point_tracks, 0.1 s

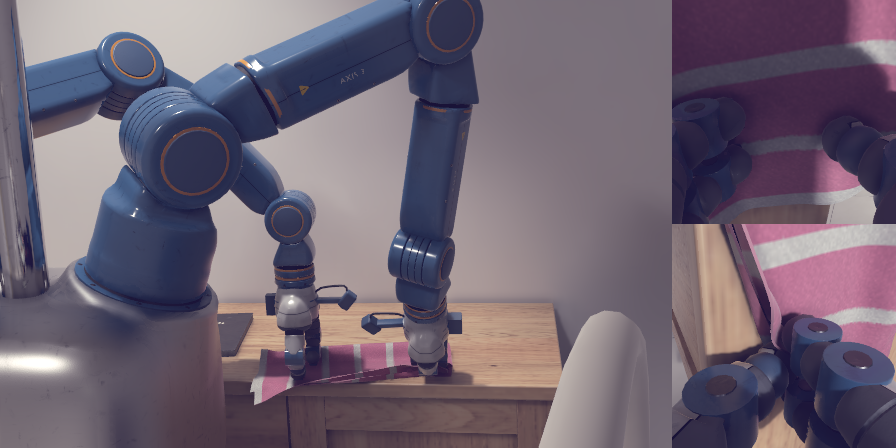R 135 201 1394, 11 72 68, 8 -69 72, 0, tips 0 -4 116, 17 8 120, -17 8 120. L -53 201 1437, 6 98 21, -9 21 -97, 38, tips 0 31 116, 15 -29 118, -15 -29 118. Camera 496, -5 -98 -19
0: (424.1, 306.1, 1.312)
1: (427.8, 366.3, 1.387)
2: (428.0, 355.5, 1.401)
3: (0.000, -0.004, 0.116)
4: (0.017, 0.008, 0.120)
5: (-0.017, 0.008, 0.120)
10: (294.2, 280.0, 1.412)
11: (296.9, 363.9, 1.408)
12: (301.9, 350.4, 1.465)
13: (0.000, 0.031, 0.116)
14: (0.015, -0.029, 0.118)
15: (-0.015, -0.029, 0.118)

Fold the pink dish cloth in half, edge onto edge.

0: (424.2, 307.7, 1.312)
1: (427.9, 367.4, 1.387)
2: (428.1, 356.4, 1.401)
3: (0.000, 0.006, 0.109)
4: (0.015, 0.001, 0.116)
5: (-0.015, 0.000, 0.116)
10: (294.4, 282.1, 1.412)
11: (297.1, 366.1, 1.409)
12: (302.1, 352.3, 1.466)
13: (0.000, 0.032, 0.117)
14: (0.015, -0.029, 0.117)
15: (-0.015, -0.030, 0.118)
